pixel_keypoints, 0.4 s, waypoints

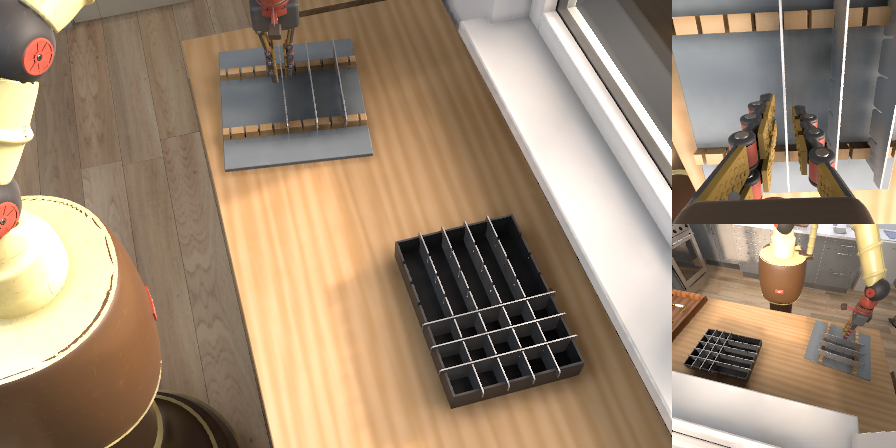R -114 -322 1689, 3 59 81, 99 -11 5, 16. Base. Camera 1284, -3 -58 -81

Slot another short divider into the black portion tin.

R441216514 B500500500
